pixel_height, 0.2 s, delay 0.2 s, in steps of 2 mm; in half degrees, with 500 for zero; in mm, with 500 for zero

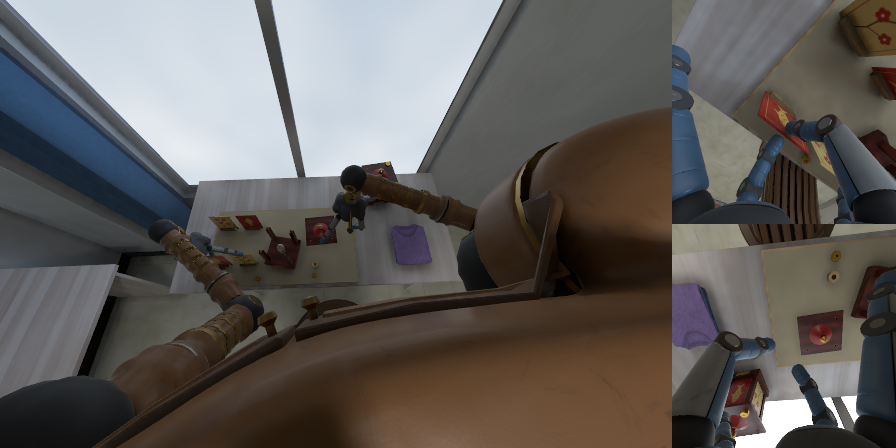R 53 836 420, 0 100 0, -67 0 74, 42, tips 0 -31 179, 142 0 161, 0 31 179, -146 0 158. L -562 969 305, 5 100 0, -4 0 100, 11, tips 0 17 177, 143 0 159, 0 -14 176, -143 0 159. Camera 1846, 0 90 44, 100 0 0

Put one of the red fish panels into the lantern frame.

R348220505500500500499t500500500i504500496m500499500 L210256438500500500507t500502502i502500498m500494503r498500498
